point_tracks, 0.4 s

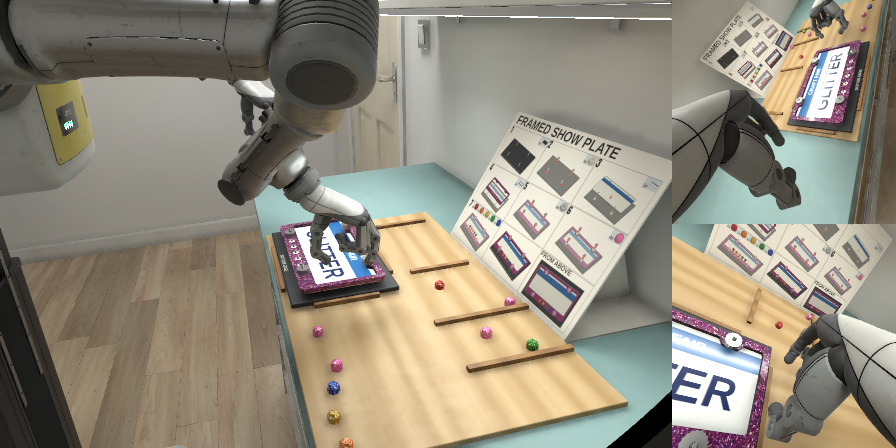R 18 62 912, 5 92 39, 100 -3 -6, 36, tips 14 16 126, 16 90 131, 6 47 80, -11 44 72. L -175 -204 1255, 6 92 39, -84 -16 52, 18, tips 16 -27 122, 17 -75 124, 7 -47 80, -11 -43 72. Base. Camera 500, -7 -92 -39
0: (342.1, 194.1, 0.865)
1: (329.4, 259.2, 0.913)
2: (361.5, 258.2, 0.910)
3: (0.014, 0.016, 0.126)
4: (0.016, 0.090, 0.131)
5: (0.006, 0.047, 0.080)
6: (-0.011, 0.044, 0.072)
10: (256.2, 87.4, 1.208)
11: (256.3, 137.7, 1.265)
12: (268.4, 138.9, 1.245)
13: (0.016, -0.027, 0.122)
14: (0.017, -0.075, 0.124)
15: (0.007, -0.047, 0.080)
16: (-0.011, -0.043, 0.072)
base: (0.000, 0.000, 0.000)

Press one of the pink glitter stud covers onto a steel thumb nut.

0: (325.4, 212.6, 0.818)
1: (319.1, 281.6, 0.861)
2: (341.7, 277.6, 0.869)
3: (0.015, 0.026, 0.122)
4: (0.017, 0.073, 0.124)
5: (0.006, 0.047, 0.081)
10: (256.1, 87.5, 1.208)
11: (256.3, 137.7, 1.264)
12: (268.4, 139.0, 1.245)
13: (0.015, -0.027, 0.122)
14: (0.017, -0.074, 0.124)
15: (0.006, -0.047, 0.081)
